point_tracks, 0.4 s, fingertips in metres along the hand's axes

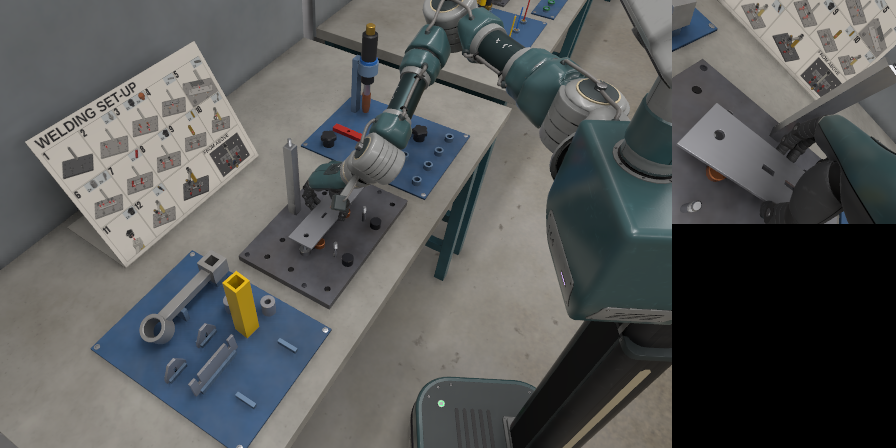R -17 -31 1079, 3 59 81, -85 -42 33, 50, tips 15 14 125, 24 79 126, 6 79 125, -10 43 56, -22 42 51. Base. Camera 860, 1 -65 -76
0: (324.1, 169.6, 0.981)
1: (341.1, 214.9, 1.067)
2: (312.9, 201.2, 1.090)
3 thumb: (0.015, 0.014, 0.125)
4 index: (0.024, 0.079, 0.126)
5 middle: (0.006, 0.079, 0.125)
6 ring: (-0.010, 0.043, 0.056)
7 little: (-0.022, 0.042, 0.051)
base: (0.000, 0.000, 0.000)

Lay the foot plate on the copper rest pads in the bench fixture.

0: (324.0, 169.8, 0.980)
1: (337.7, 213.8, 1.068)
2: (315.3, 202.9, 1.087)
3 thumb: (0.017, 0.043, 0.118)
4 index: (0.023, 0.063, 0.123)
5 middle: (0.005, 0.064, 0.122)
6 ring: (-0.010, 0.042, 0.056)
7 little: (-0.021, 0.042, 0.051)
